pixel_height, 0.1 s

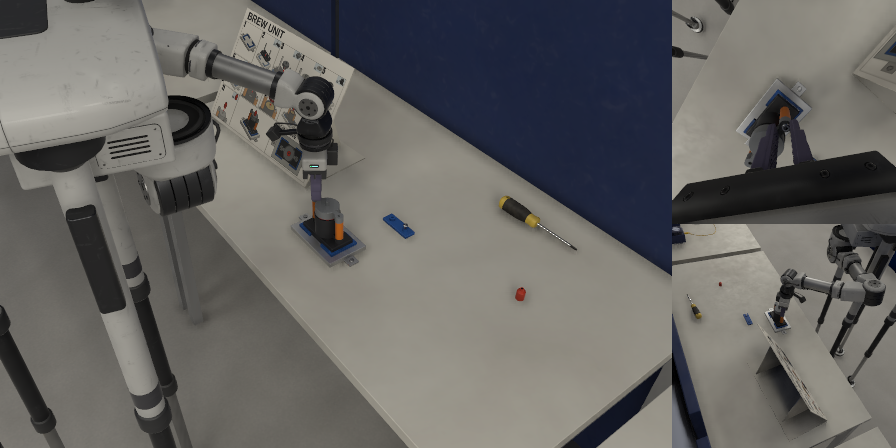R -41 878 1100, 0 100 1, 1 -1 100, 18. Base. Camera 988, 0 66 75, 100 0 0

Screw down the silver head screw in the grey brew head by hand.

R316190110500499500507 B500500500
